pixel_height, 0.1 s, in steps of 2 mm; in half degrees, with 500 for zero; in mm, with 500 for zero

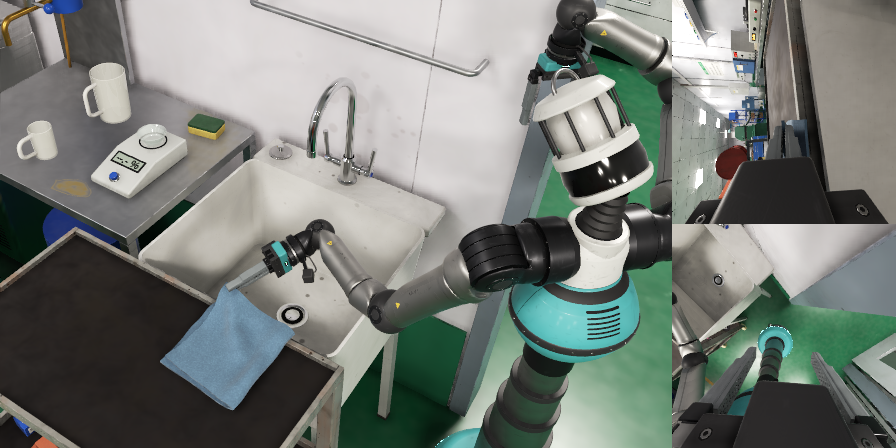R 464 785 1189, 0 100 0, 97 0 24, 80. L -177 1149 1021, -83 28 -48, 16 95 27, 3. Camera 2072, 3 68 73, 100 -4 0

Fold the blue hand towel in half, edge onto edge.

R544115643 L231289456496501503497
